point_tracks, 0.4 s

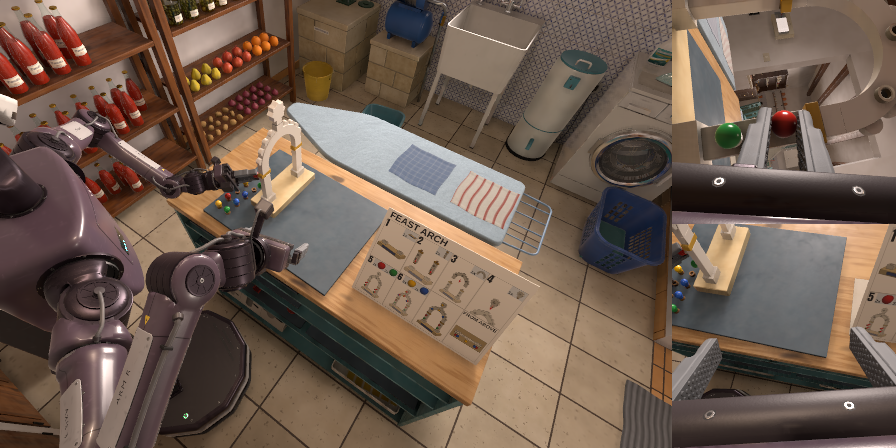R -124 35 700, 18 -13 98, 95 29 -13, 110. L -279 -169 1116, 99 -13 -4, -9 -39 -92, 20. Base. Camera 968, 6 -58 -81
0: (253.6, 251.1, 0.583)
1: (249.6, 230.3, 0.709)
2: (305.4, 248.5, 0.692)
10: (219.4, 178.5, 1.120)
11: (251.8, 170.6, 1.098)
12: (255.5, 176.9, 1.134)
base: (0.000, 0.000, 0.000)

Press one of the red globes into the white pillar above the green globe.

0: (253.9, 251.1, 0.583)
1: (249.9, 230.4, 0.709)
2: (305.6, 248.6, 0.692)
10: (221.0, 179.0, 1.119)
11: (254.3, 172.9, 1.105)
12: (256.2, 176.1, 1.123)
